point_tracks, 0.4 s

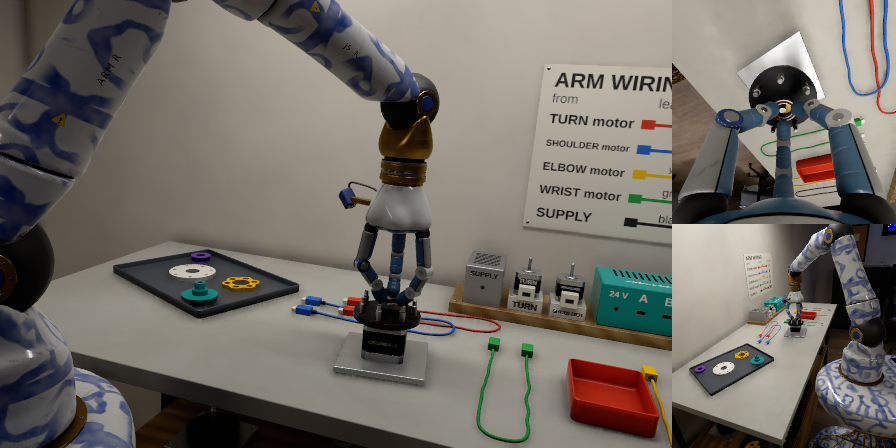R 76 92 751, -7 98 21, 94 -1 33, 17, tips 0 -15 147, 15 9 146, -15 8 147. Base. Camera 346, 6 -98 -21
0: (399.1, 203.8, 0.726)
1: (378.5, 291.2, 0.745)
2: (403.3, 290.0, 0.758)
3: (0.000, -0.015, 0.147)
4: (0.015, 0.009, 0.146)
5: (-0.015, 0.008, 0.147)
base: (0.000, 0.000, 0.000)

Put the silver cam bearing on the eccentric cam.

0: (397.1, 204.8, 0.727)
1: (381.8, 291.9, 0.749)
2: (396.4, 291.1, 0.756)
3: (0.000, -0.010, 0.145)
4: (0.009, 0.005, 0.143)
5: (-0.007, 0.004, 0.142)
